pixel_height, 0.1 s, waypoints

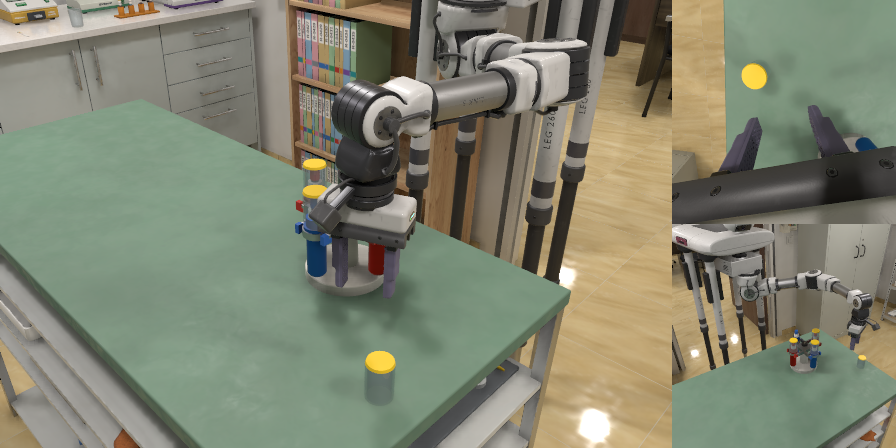R 36 460 654, 0 100 -1, -92 0 39, 54. Base. Camera 608, 0 50 87, 100 0 0

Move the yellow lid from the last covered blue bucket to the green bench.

R344230185501506500500 B500501500
